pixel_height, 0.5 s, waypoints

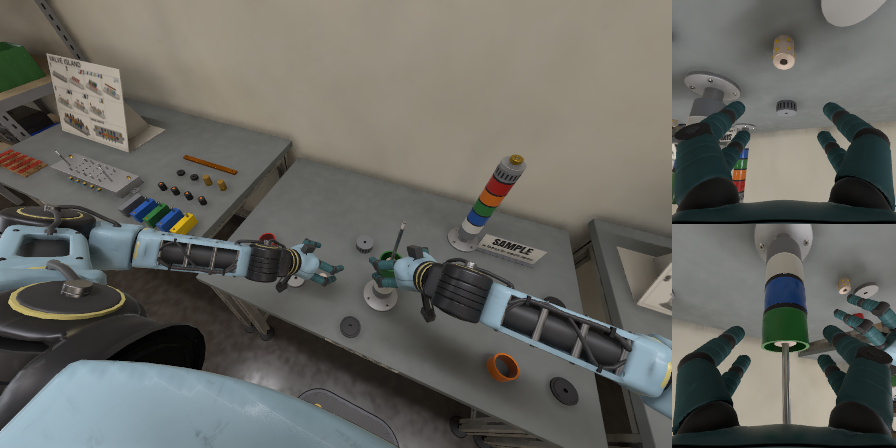R 134 507 295, -21 74 64, -95 -1 -30, 81, tips 19 -49 131, 19 48 131, -19 47 131, -19 -48 131. L -31 603 355, 52 73 44, -65 0 76, 81, tips 18 48 131, 19 -48 131, -19 -48 131, -19 48 131. Base. Camera 708, 0 78 63, 100 0 0

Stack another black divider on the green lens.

R424282200500510500499t500500500i500500500m500500500r500500500 L324261105500500500499t500500500i500500500m500500499r500500499 B500500500
